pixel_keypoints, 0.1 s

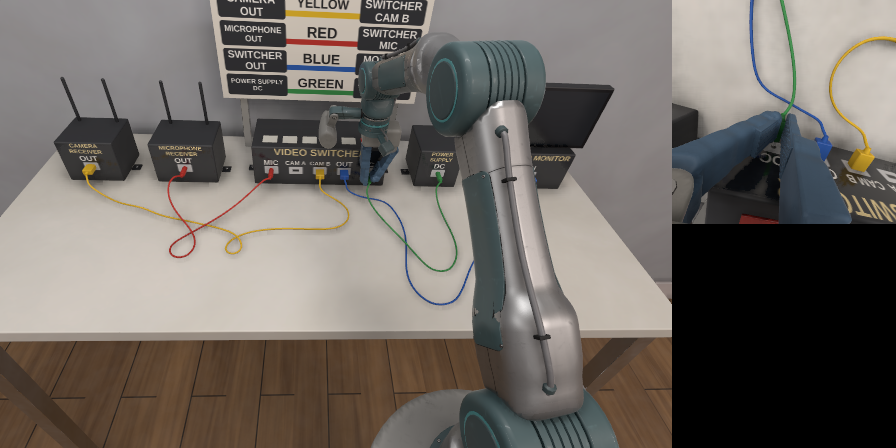R 77 -112 993, -5 73 69, -100 -1 -7, 6. Base. Camera 637, 5 -73 -68

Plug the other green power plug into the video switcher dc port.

R536366501533430501526429501 B500500500
